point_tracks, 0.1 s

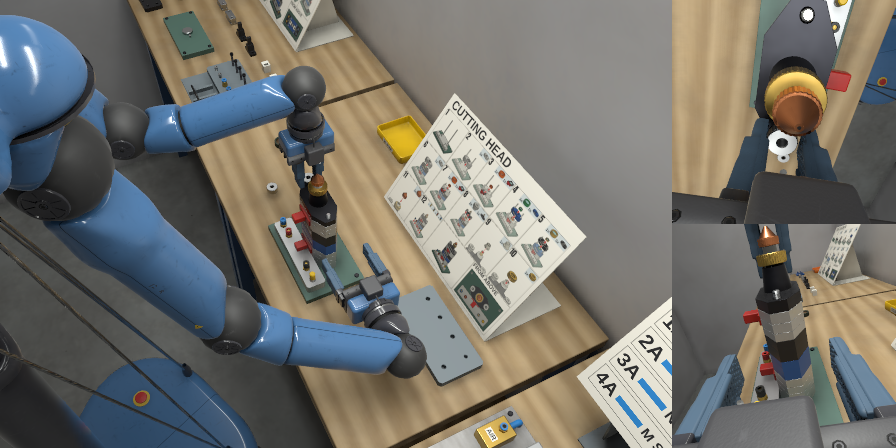R 22 68 1166, -43 -70 57, 90 -33 27, 76. L -55 -95 1217, 0 62 79, -91 33 -26, 28. Base. Camera 1105, 0 -62 -79
0: (375.5, 307.6, 1.098)
1: (323.5, 267.5, 1.153)
2: (368.7, 249.9, 1.179)
10: (305.2, 131.6, 1.123)
11: (296.4, 179.4, 1.211)
12: (318.2, 172.0, 1.224)
base: (0.000, 0.000, 0.000)

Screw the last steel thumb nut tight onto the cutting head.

0: (375.5, 307.4, 1.098)
1: (323.5, 267.4, 1.153)
2: (368.7, 249.8, 1.179)
10: (307.4, 134.0, 1.121)
11: (298.5, 181.7, 1.209)
12: (320.3, 174.2, 1.222)
